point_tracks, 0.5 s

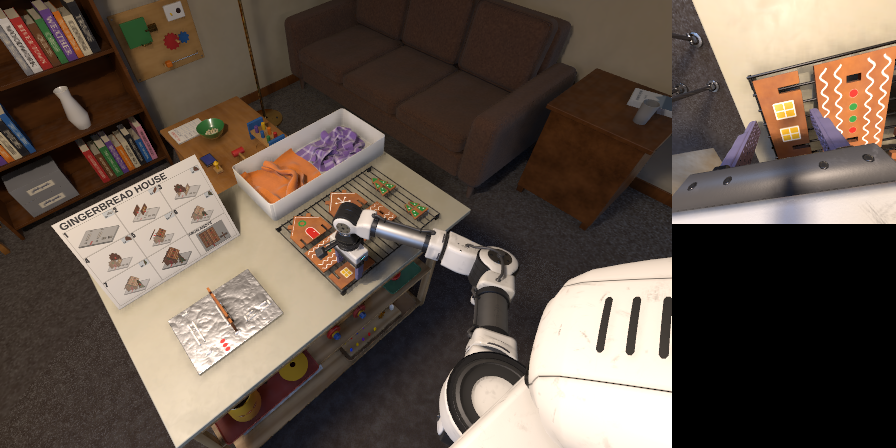R 39 127 1135, 4 64 77, -66 -56 50, 70. Base. Camera 1816, -4 -63 -77
0: (347.5, 241.6, 1.042)
1: (358.7, 275.1, 1.112)
2: (338.1, 256.5, 1.157)
base: (0.000, 0.000, 0.000)

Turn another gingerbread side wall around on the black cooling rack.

0: (347.3, 245.7, 1.060)
1: (358.3, 278.5, 1.130)
2: (338.1, 259.8, 1.175)
